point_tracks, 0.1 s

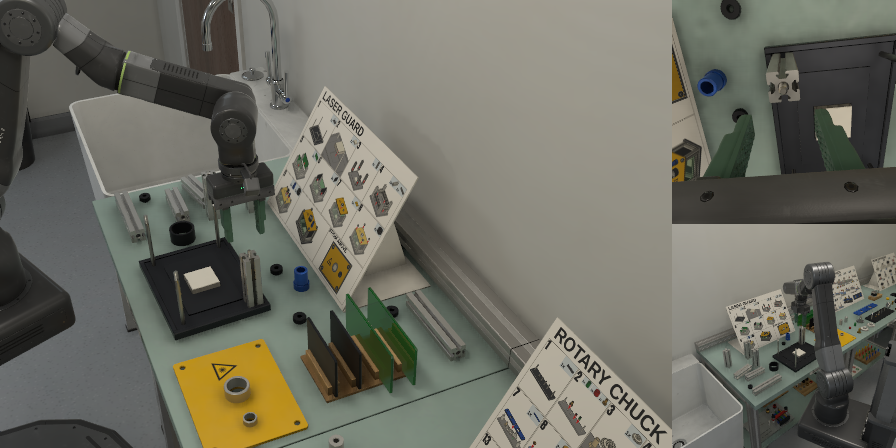R -168 11 1522, 1 82 57, -90 25 -35, 50. Base. Camera 1923, -1 -82 -57
0: (238.4, 173.1, 1.454)
1: (261.4, 224.4, 1.534)
2: (225.5, 234.1, 1.510)
base: (0.000, 0.000, 0.000)

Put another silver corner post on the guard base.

0: (231.7, 157.3, 1.483)
1: (254.6, 208.7, 1.563)
2: (219.1, 217.6, 1.539)
